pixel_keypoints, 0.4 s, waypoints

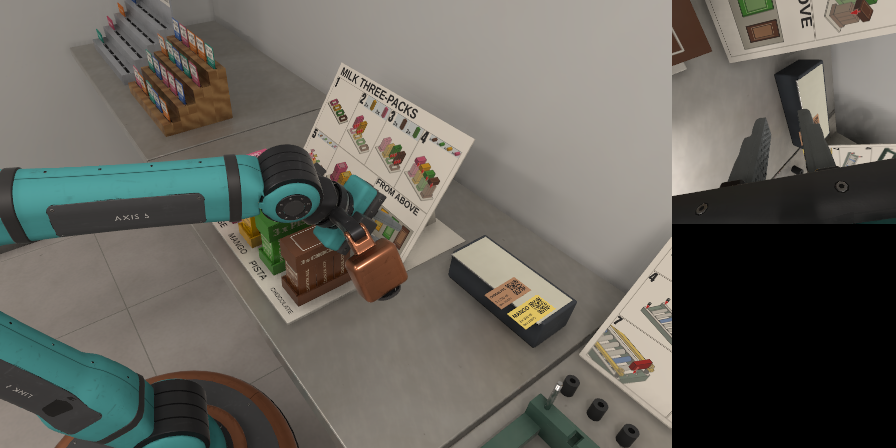R 84 16 796, 67 31 67, 56 -81 -18, 28. Base. Camera 694, 0 -77 -64

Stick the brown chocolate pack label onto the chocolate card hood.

R581601519631619500644586486 B500500500
